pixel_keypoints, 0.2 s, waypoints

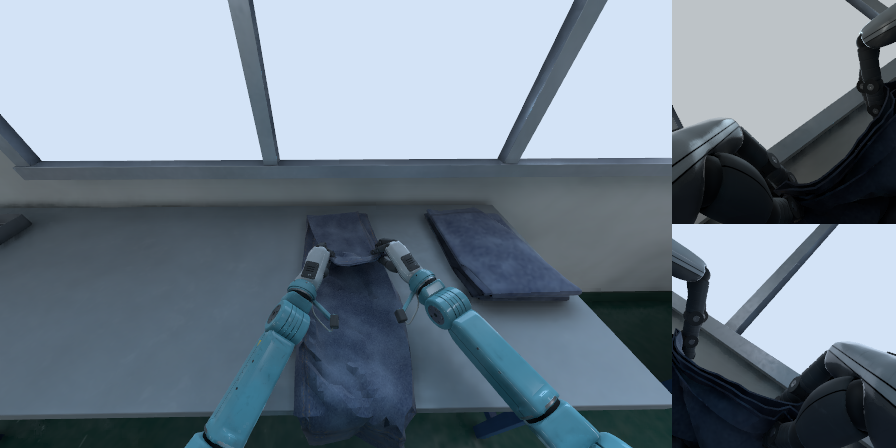R 114 82 631, -42 2 91, -24 -97 -9, 0, tips 12 36 126, 22 50 126, 5 51 126. L -17 90 625, 27 -3 96, -12 99 6, 0, tips 13 -39 124, 22 -51 126, 3 -48 124. Base. Head 0 40. Camera 551, 0 -77 -64

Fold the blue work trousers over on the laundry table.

R569550500t505520493i498488495m500494497 L478560500492552500493541500t505471487i497522490m502507496 B500500500
